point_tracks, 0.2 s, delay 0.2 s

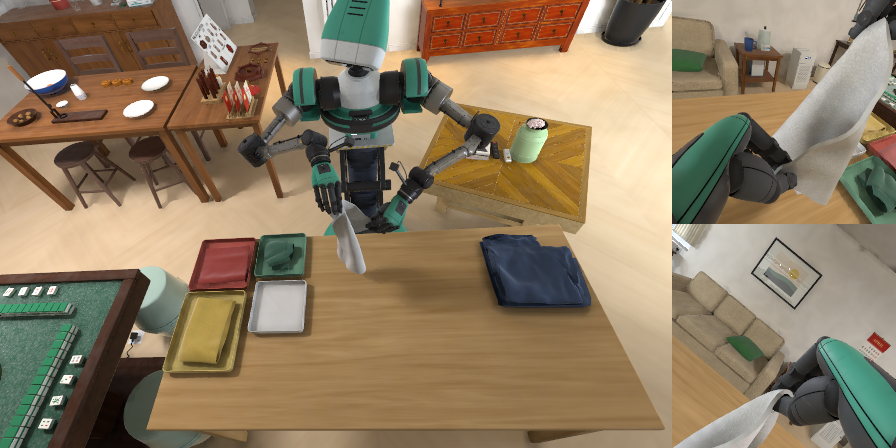R 6 -44 936, 21 93 31, 14 29 -95, 0, tips 15 37 125, 20 51 126, 4 49 127, -12 47 122, -28 49 110. L 113 0 1078, -68 39 62, 14 -76 63, 0, tips 14 -37 125, 18 -53 126, 4 -50 125, -12 -47 122, -28 -49 109. Base. Camera 1108, -9 -61 -79
0: (328.0, 166.8, 0.898)
1: (336.4, 206.8, 0.945)
2: (337.4, 208.5, 0.926)
3: (0.015, 0.037, 0.125)
4: (0.020, 0.051, 0.126)
5: (0.004, 0.049, 0.127)
6: (-0.012, 0.047, 0.122)
7: (-0.028, 0.049, 0.110)
10: (397.7, 208.0, 1.004)
11: (369.1, 220.9, 1.085)
12: (368.6, 225.4, 1.072)
13: (0.014, -0.037, 0.125)
14: (0.018, -0.053, 0.126)
15: (0.004, -0.050, 0.125)
16: (-0.012, -0.047, 0.122)
17: (-0.028, -0.049, 0.109)
base: (0.000, 0.000, 0.000)

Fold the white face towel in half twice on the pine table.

0: (327.7, 165.3, 0.913)
1: (335.8, 204.2, 0.964)
2: (336.8, 206.1, 0.945)
3: (0.017, 0.062, 0.115)
4: (0.020, 0.039, 0.121)
5: (0.005, 0.041, 0.123)
6: (-0.012, 0.047, 0.121)
7: (-0.028, 0.050, 0.110)
10: (402.8, 194.4, 0.984)
11: (379.2, 215.0, 1.069)
12: (378.8, 219.0, 1.055)
13: (0.018, -0.061, 0.116)
14: (0.019, -0.037, 0.120)
15: (0.005, -0.044, 0.122)
17: (-0.027, -0.049, 0.109)
